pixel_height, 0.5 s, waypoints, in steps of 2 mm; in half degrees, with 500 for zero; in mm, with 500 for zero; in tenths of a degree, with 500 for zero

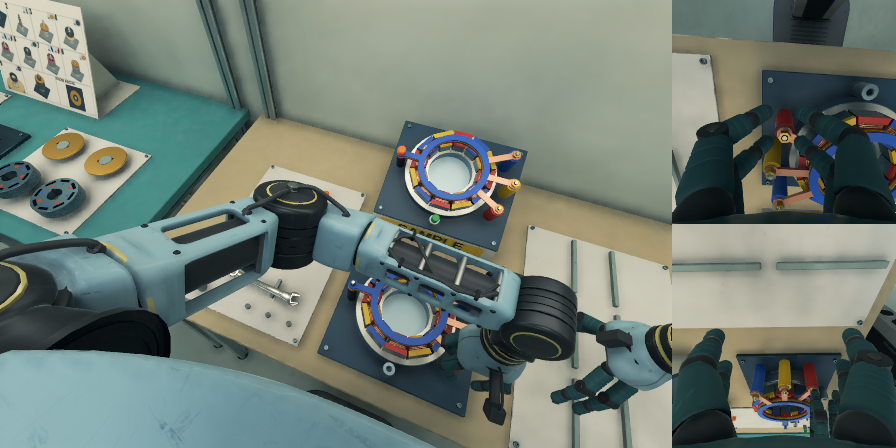R 379 545 97, -24 97 10, -38 0 -92, 112, tips 19 -66 132, 19 66 131, -19 66 131, -19 -66 131. L 210 557 86, -3 100 -8, -95 0 33, 22, tips 19 19 131, 19 -19 131, -19 -19 132, -19 19 131. Base. Camera 1531, 0 83 55, 100 0 0

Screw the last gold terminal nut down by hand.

R570359493t500500500i500500500m500500500r500499500 L476364487500358500501t500499500i500500500m500500500r500500499 B500500500
